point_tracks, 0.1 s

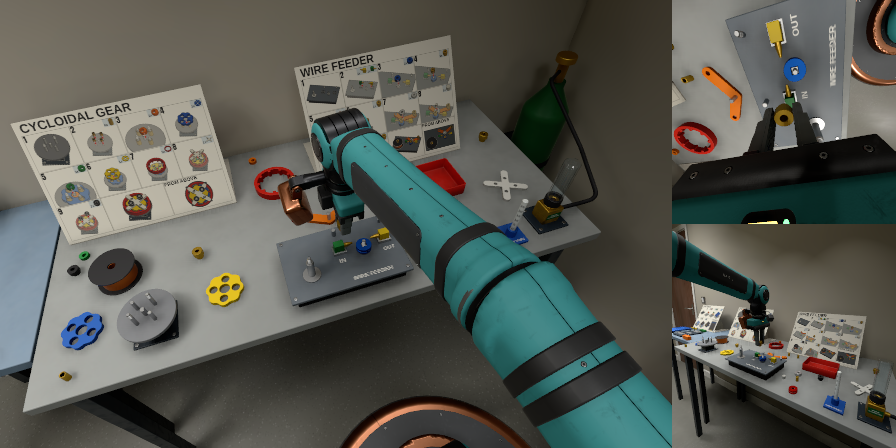R 14 -2 795, 2 60 80, 31 76 -57, 24. Camera 734, -6 -64 -76
0: (341.6, 182.6, 0.699)
1: (338.7, 214.2, 0.808)
2: (345.4, 230.3, 0.783)

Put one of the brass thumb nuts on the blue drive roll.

0: (360.5, 187.8, 0.705)
1: (358.3, 225.2, 0.804)
2: (362.8, 231.8, 0.792)
